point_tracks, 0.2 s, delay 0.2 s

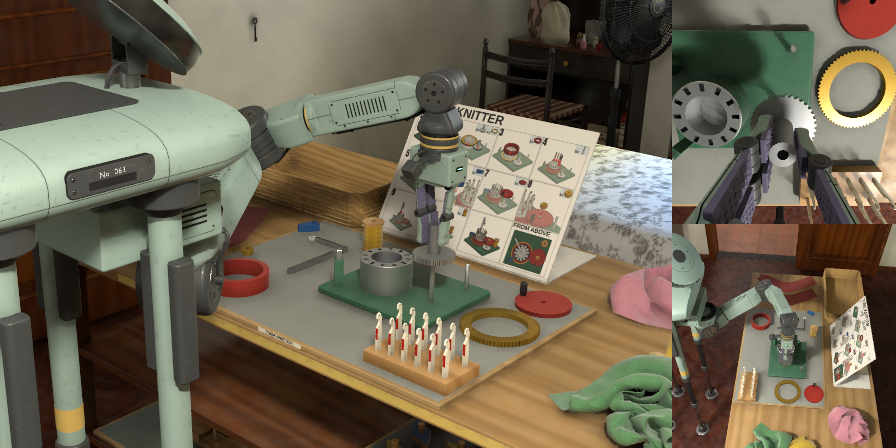R 168 14 1726, -1 94 34, 74 24 -63, 20. Base. Camera 763, 1 -94 -34
0: (437.4, 163.1, 1.685)
1: (425.1, 228.4, 1.739)
2: (443.8, 234.1, 1.714)
base: (0.000, 0.000, 0.000)

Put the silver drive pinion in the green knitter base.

0: (437.1, 170.1, 1.689)
1: (429.4, 236.4, 1.737)
2: (438.8, 239.4, 1.724)
